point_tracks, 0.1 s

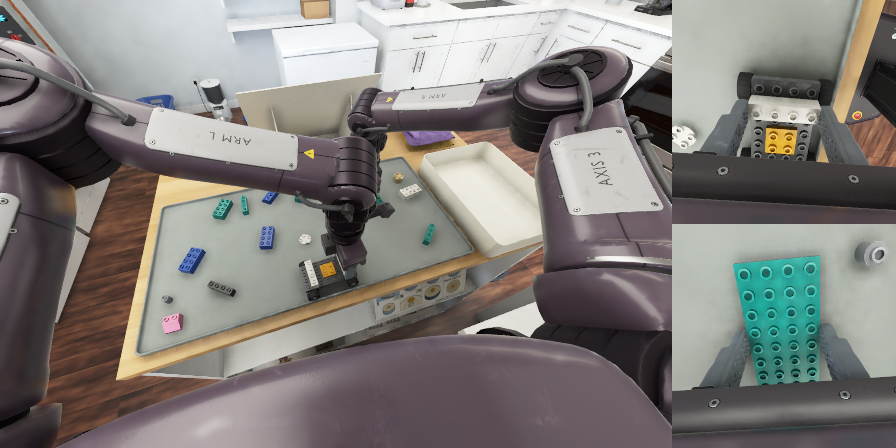R 79 -79 696, 0 58 81, -31 -77 56, 63. L 18 86 524, 0 58 81, 34 76 -55, 62. Base. Head -12 54. Camera 539, 0 -59 -81
0: (364.4, 167.2, 0.598)
1: (365.5, 207.3, 0.673)
2: (355.5, 188.5, 0.719)
10: (344.1, 231.3, 0.427)
11: (349.1, 275.3, 0.502)
12: (336.5, 245.2, 0.547)
base: (0.000, 0.000, 0.000)
head: (-0.212, 0.942)

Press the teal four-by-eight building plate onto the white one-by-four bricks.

0: (364.4, 167.2, 0.598)
1: (364.9, 206.1, 0.676)
2: (356.1, 189.5, 0.716)
10: (343.4, 234.2, 0.435)
11: (347.4, 275.2, 0.513)
12: (336.6, 249.0, 0.552)
